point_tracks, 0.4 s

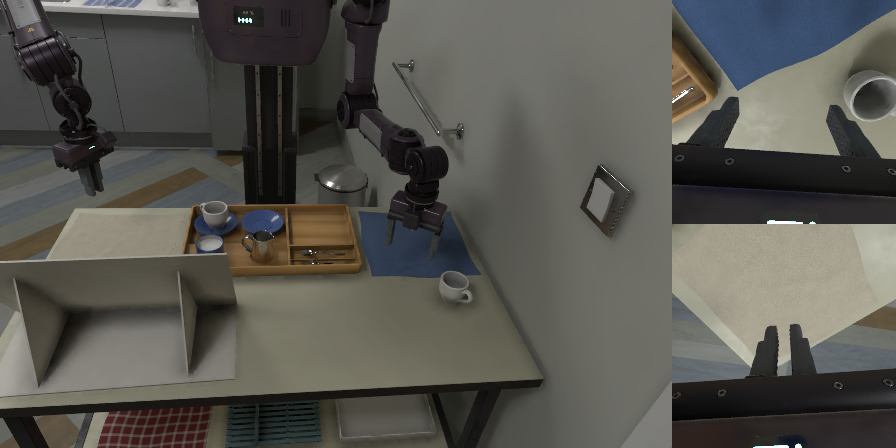R -537 -80 1069, -7 81 58, -41 51 -76, 11. L 165 51 1070, -7 81 58, 89 31 -33, 88. Base. Camera 758, 7 -81 -58
0: (80.3, 137.7, 0.999)
1: (98.9, 183.9, 1.081)
2: (87.7, 190.3, 1.057)
10: (418.5, 200.6, 1.000)
11: (432.4, 254.0, 1.052)
12: (386.7, 237.9, 1.088)
base: (0.000, 0.000, 0.000)

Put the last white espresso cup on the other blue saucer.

0: (80.4, 137.6, 0.999)
1: (99.0, 183.9, 1.081)
2: (87.8, 190.2, 1.057)
10: (447.4, 210.2, 0.986)
11: (461.1, 260.6, 1.047)
12: (411.8, 250.3, 1.065)
